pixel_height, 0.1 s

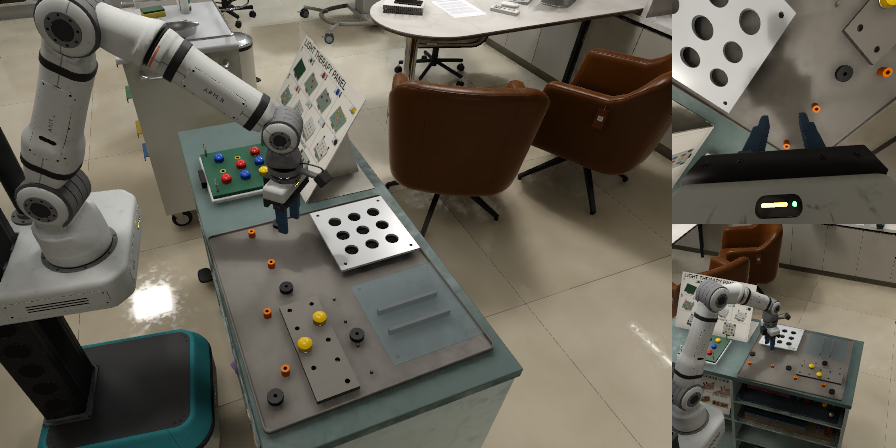R -93 687 782, 0 100 1, -40 0 -92, 42. Base. Camera 781, 1 66 75, 100 -1 0

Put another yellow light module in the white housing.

R296237091499500500500
